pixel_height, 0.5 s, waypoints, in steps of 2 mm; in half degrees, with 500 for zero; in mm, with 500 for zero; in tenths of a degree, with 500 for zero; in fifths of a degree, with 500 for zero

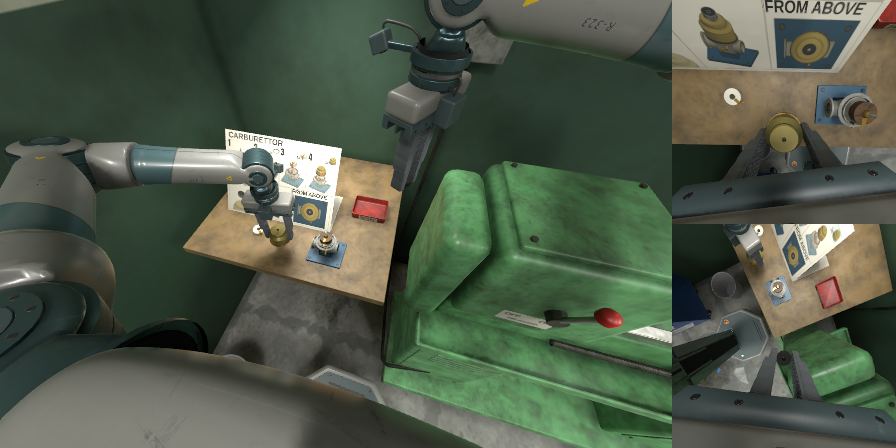R 126 297 336, 0 100 0, 73 -1 68, 25. L -178 612 434, 0 100 -1, 99 0 -11, 62. Base. Head 18 52. Camera 1559, 0 79 61, 100 0 0

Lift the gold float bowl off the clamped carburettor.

R403177631500500500491 L282247432501500501496 B500500500
